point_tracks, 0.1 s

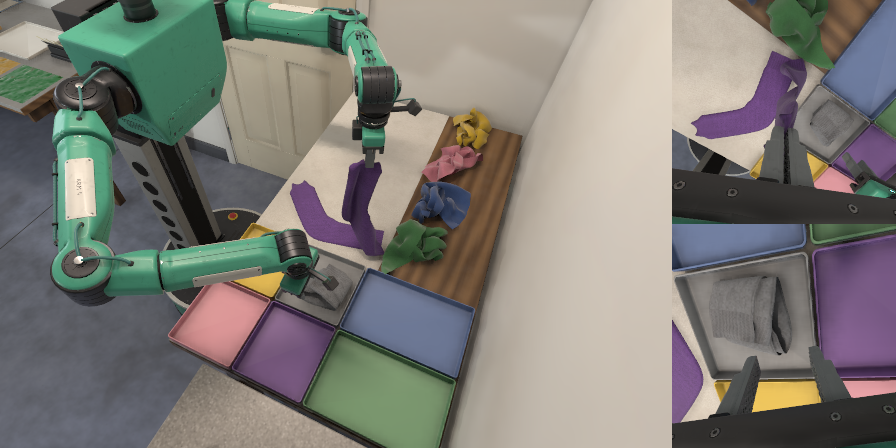R -76 154 1001, 6 47 88, -39 82 -42, 50. L 82 -152 962, 0 61 79, 0 79 -61, 3. Base. Camera 1013, 0 -61 -79
0: (297.8, 265.9, 0.896)
1: (310.5, 271.8, 1.016)
2: (298.8, 296.3, 0.987)
10: (372.2, 119.9, 0.867)
11: (368.8, 163.6, 0.955)
12: (368.4, 157.1, 0.969)
base: (0.000, 0.000, 0.000)

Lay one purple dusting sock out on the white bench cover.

0: (297.8, 265.9, 0.896)
1: (310.5, 271.8, 1.016)
2: (298.8, 296.4, 0.987)
10: (364.7, 123.0, 0.882)
11: (361.8, 165.4, 0.971)
12: (361.2, 159.6, 0.984)
